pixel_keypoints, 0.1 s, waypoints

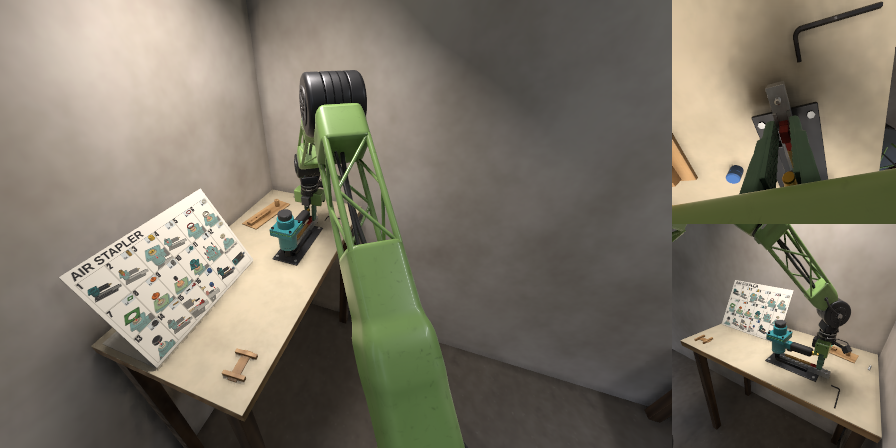R -102 -18 1192, 0 82 58, 94 20 -28, 16. Base. Head -23 35. Camera 707, 0 -82 -57

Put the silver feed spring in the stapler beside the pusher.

R472446490469484491478486491 B500500500 E503501
